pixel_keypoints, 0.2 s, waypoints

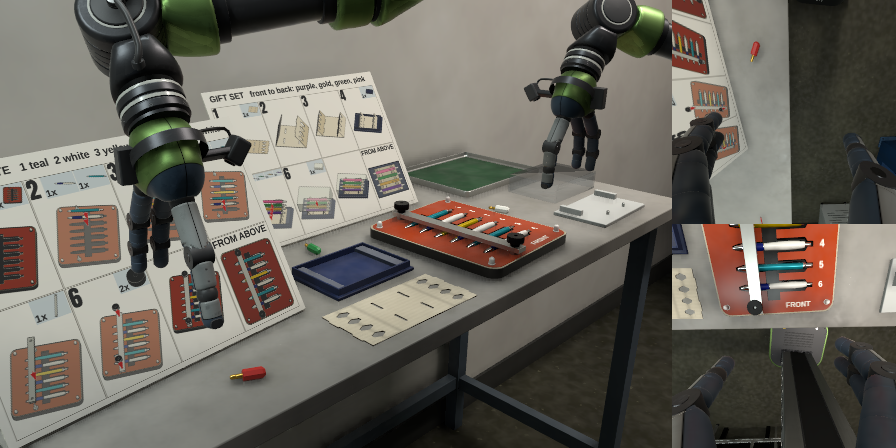R 365 -86 1047, 2 93 36, 68 -28 68, 110, tips 0 -64 145, 12 63 147, -12 63 147. L -148 53 618, 1 94 34, 57 27 -77, 126, tips 0 75 145, 12 -74 147, -12 -74 147. Base. Camera 449, -1 -94 -34

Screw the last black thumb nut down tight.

R766288494740416487769390498t500500500i500500500m500500500 L329397500 B500500500
